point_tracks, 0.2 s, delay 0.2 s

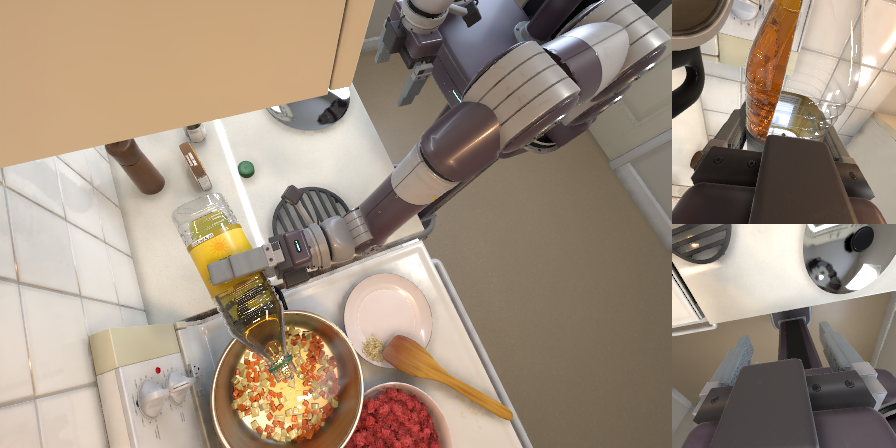R 111 -280 635, -16 33 93, -37 -89 25, 94. L -160 76 474, -92 29 -27, 19 -29 -94, 80. Camera 706, 16 -33 -93
0: (417.8, 20.0, 0.523)
1: (406.2, 100.2, 0.621)
2: (381.1, 53.4, 0.649)
10: (302.1, 249.7, 0.507)
11: (217.5, 271.0, 0.427)
12: (226.7, 280.7, 0.521)

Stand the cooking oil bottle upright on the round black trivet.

0: (417.8, 19.8, 0.524)
1: (406.2, 100.1, 0.621)
2: (381.1, 53.3, 0.650)
10: (304.4, 243.7, 0.508)
11: (218.2, 259.0, 0.440)
12: (232.3, 280.6, 0.520)
